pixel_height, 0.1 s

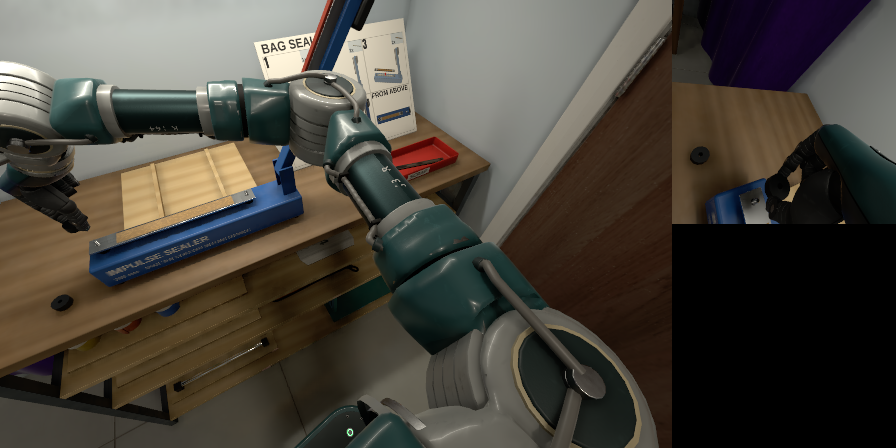R -429 337 289, 0 100 0, -95 0 31, 10, tips 16 29 124, 15 65 125, 7 45 63, -10 43 56, -22 42 51. Base. Camera 473, 0 77 64, 100 0 0

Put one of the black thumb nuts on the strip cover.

R082221130500492499490t501515496i502484495m500500500r500500500l501499501 B500500500
